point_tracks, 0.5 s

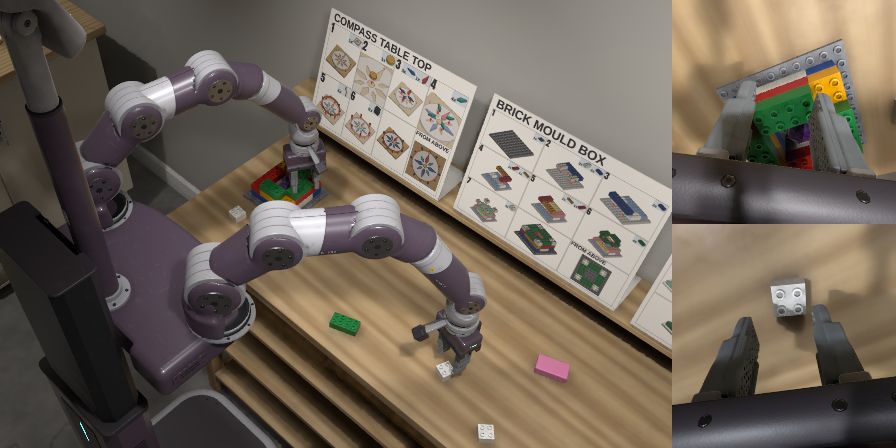R 243 279 1600, -2 67 75, -50 -65 57, 44. L -77 -99 1886, -2 66 75, -96 19 -19, 44. Base. Camera 1448, 2 -66 -75
0: (458.7, 323.6, 1.510)
1: (459.9, 367.8, 1.581)
2: (442.0, 344.6, 1.618)
10: (303.3, 147.1, 1.796)
11: (291.1, 185.3, 1.879)
12: (316.5, 180.6, 1.892)
base: (0.000, 0.000, 0.000)

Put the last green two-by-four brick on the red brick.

0: (458.7, 323.7, 1.510)
1: (459.9, 367.9, 1.581)
2: (442.0, 344.7, 1.618)
10: (308.7, 165.0, 1.757)
11: (295.8, 199.7, 1.848)
12: (322.3, 202.0, 1.845)
